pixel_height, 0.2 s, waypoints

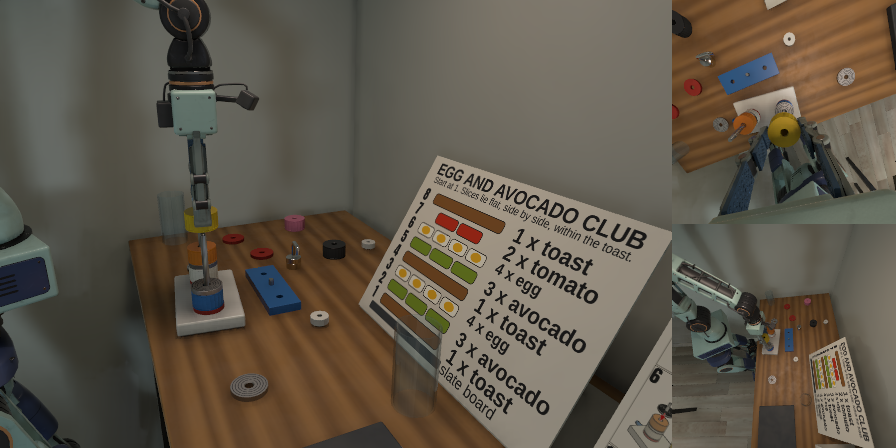R -212 247 762, -1 100 0, 30 1 -96, 49. Base. Camera 452, 0 34 94, 100 -1 0

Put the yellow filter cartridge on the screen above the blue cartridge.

R201213193500500500489 B500500500
